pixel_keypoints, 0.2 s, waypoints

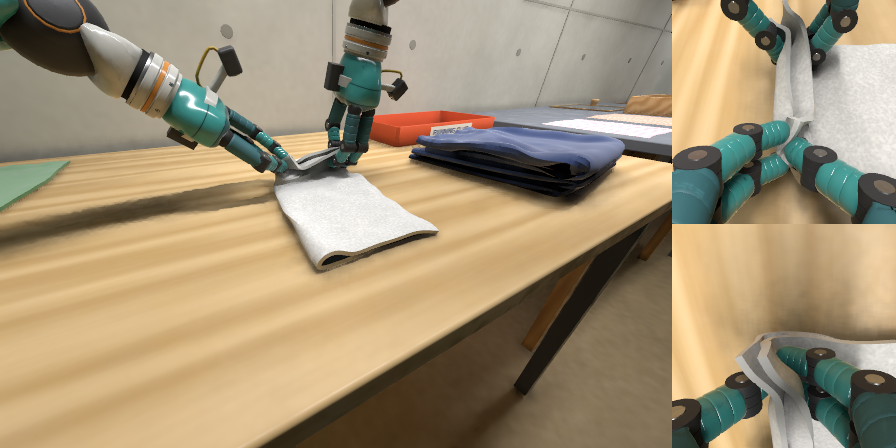R 4 -110 422, -22 77 61, 42 63 -65, 0, tips 0 -10 144, 12 3 145, -12 4 145. L -89 -94 380, 63 31 71, 42 64 -65, 0, tips 0 9 145, 12 -4 147, -12 -4 146. Base. Head -25 30. Camera 151, 0 -87 -50

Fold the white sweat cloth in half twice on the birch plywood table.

R521278495499394496504402496t500498499i500509501m500508501 L357328495441408496438398496t500499498i500496499m500493500
